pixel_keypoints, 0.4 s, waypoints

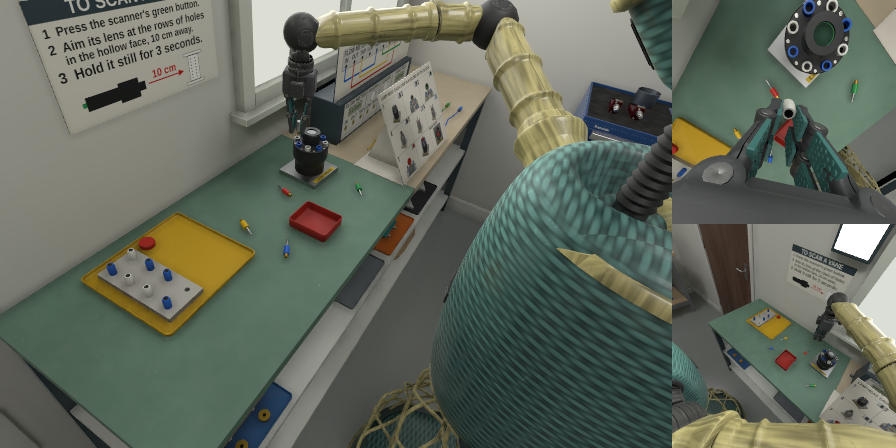R -102 -270 1058, -10 74 66, 99 15 -1, 15. Camera 743, 10 -74 -66

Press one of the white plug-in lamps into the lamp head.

R473297565467356561474358560
